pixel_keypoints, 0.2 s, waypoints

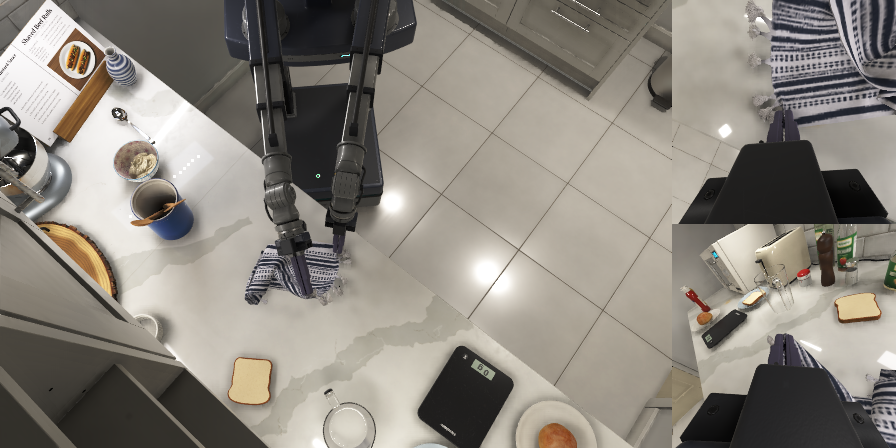R -73 162 1217, 27 96 5, -90 23 38, 2. L 5 69 1387, -8 69 72, -98 -18 7, 2. Camera 1343, 0 -34 -94

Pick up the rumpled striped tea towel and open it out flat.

R456527499471595499466597497 L506483500499532493504533493
